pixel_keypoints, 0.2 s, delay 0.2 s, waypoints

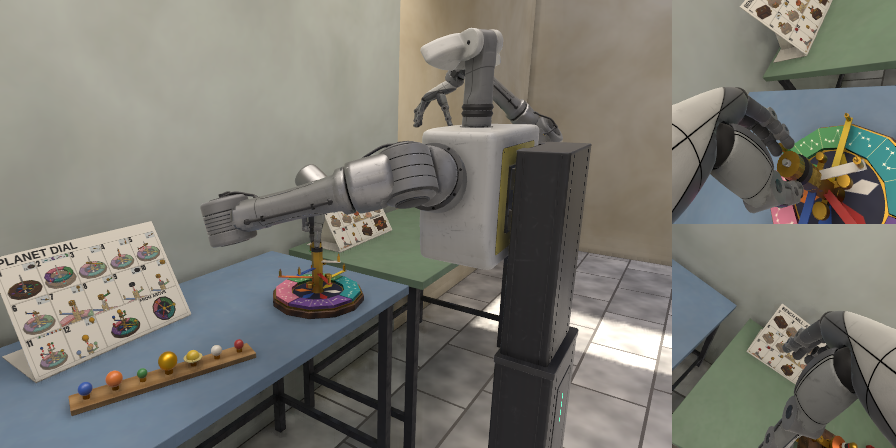R 336 -349 1635, 1 97 26, -80 -14 58, 104, tips 9 -10 133, 25 112 135, 7 113 135, -11 113 131. L -59 52 1437, 2 96 27, 14 27 -95, 38, tips 14 -23 134, 25 -77 136, 6 -78 135, -11 -43 71. Base. Camera 611, -1 -97 -26

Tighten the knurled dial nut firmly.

R596296500612350500579349500t500500500 L479467501485526507476521495t501496500i500505500m500504500r500500500 B500500500
